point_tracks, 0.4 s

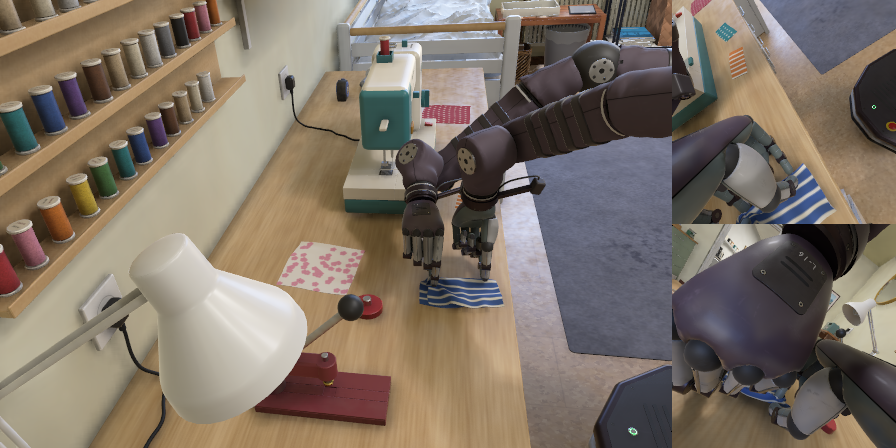R 184 104 1003, 5 99 10, -10 11 -99, 0, tips 15 28 139, 16 47 139, 7 36 69, -9 34 63, -23 34 56. L 280 93 1006, 4 99 10, -10 11 -99, 0, tips 15 -33 138, 15 -51 140, 7 -36 70, -9 -34 63, -22 -33 56. Camera 674, -8 -83 -55
0: (430.6, 215.0, 0.990)
1: (432.1, 277.3, 1.012)
2: (433.0, 279.6, 0.993)
3: (0.015, 0.028, 0.139)
4: (0.016, 0.047, 0.139)
5: (0.007, 0.036, 0.069)
6: (-0.009, 0.034, 0.063)
7: (-0.023, 0.034, 0.056)
10: (482.1, 208.9, 0.994)
11: (484.0, 273.2, 0.997)
12: (482.2, 271.1, 1.016)
13: (0.015, -0.033, 0.138)
14: (0.015, -0.051, 0.140)
15: (0.007, -0.036, 0.070)
16: (-0.009, -0.034, 0.063)
17: (-0.022, -0.033, 0.056)

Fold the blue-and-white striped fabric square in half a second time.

0: (431.4, 197.0, 0.965)
1: (431.3, 255.0, 1.018)
2: (432.6, 261.1, 0.990)
3: (0.015, 0.023, 0.140)
4: (0.015, 0.060, 0.141)
5: (0.006, 0.035, 0.079)
6: (-0.009, 0.033, 0.070)
7: (-0.022, 0.032, 0.062)
10: (489.4, 191.8, 0.953)
11: (489.1, 256.7, 0.979)
12: (486.4, 251.0, 1.005)
13: (0.015, -0.025, 0.140)
14: (0.015, -0.060, 0.140)
15: (0.007, -0.035, 0.080)
16: (-0.009, -0.033, 0.070)
17: (-0.022, -0.031, 0.063)
